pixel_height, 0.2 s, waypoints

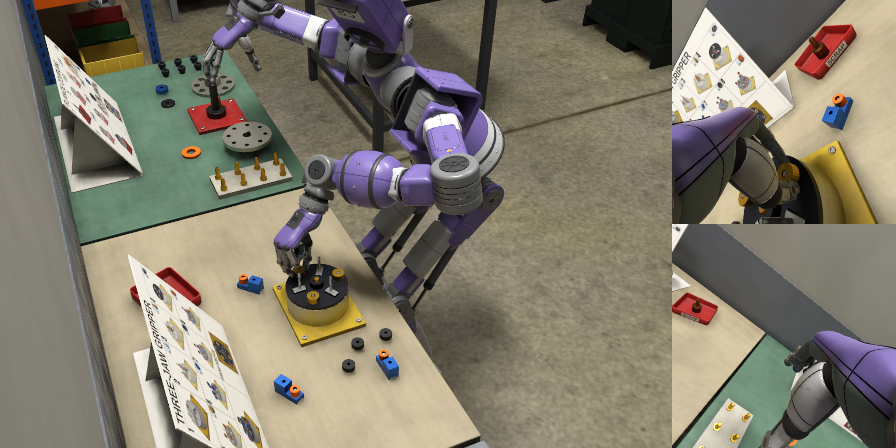R -266 879 1647, 0 100 0, -90 0 -43, 96, tips 15 -12 123, 21 106 124, 4 106 125, -13 107 122. L -108 1122 1207, 15 97 -20, 81 -1 58, 10, tips 16 -29 124, 16 -65 125, 7 -44 66, -10 -41 58. Base. Camera 1211, -1 64 77, 100 2 0

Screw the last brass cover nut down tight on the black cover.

R233071332500500500500 L297268089500554500490t502478492i503523492m500500498r500499499 B500500500
